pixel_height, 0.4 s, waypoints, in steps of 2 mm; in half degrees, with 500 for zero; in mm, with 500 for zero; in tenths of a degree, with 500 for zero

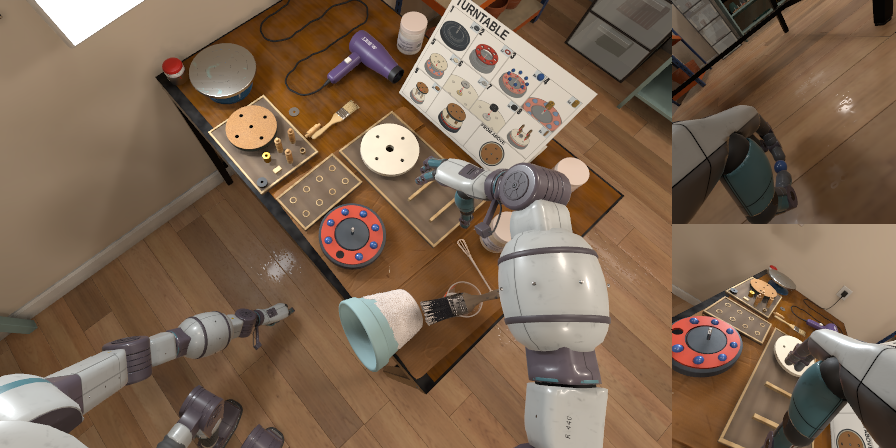R 239 792 345, 0 100 0, -61 0 80, 119, tips 21 -14 151, 30 130 153, 6 130 154. L -258 1657 168, 0 100 0, -85 0 -53, 6, tips 25 -38 133, 27 -75 135, 9 -54 83. Base. Camera 1695, -1 94 34, 100 1 0

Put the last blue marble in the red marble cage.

R442199452t501500500i500500500m500500500 L278315042500500500497t500497499i500502499m500500500 B500500500
